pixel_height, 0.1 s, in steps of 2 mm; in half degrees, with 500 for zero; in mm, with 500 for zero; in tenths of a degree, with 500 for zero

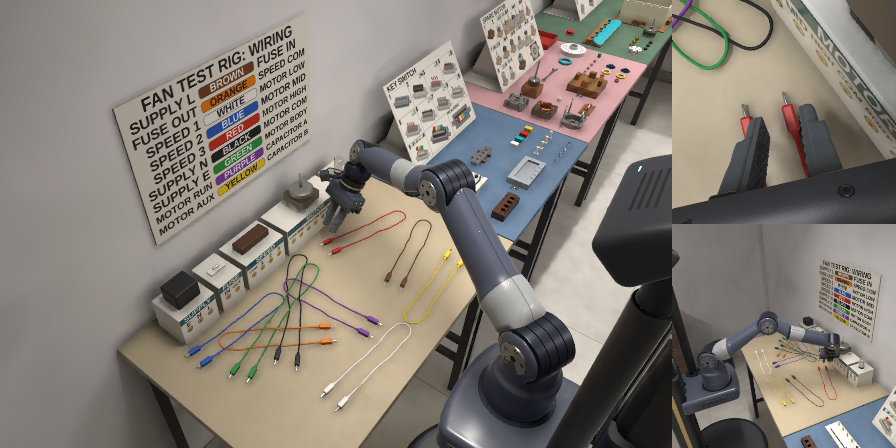R -18 1039 1112, -42 87 -27, -53 1 85, 26. Base. Camera 1906, 0 68 73, 100 0 0

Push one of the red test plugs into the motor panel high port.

R329226428500498501500 B500500500
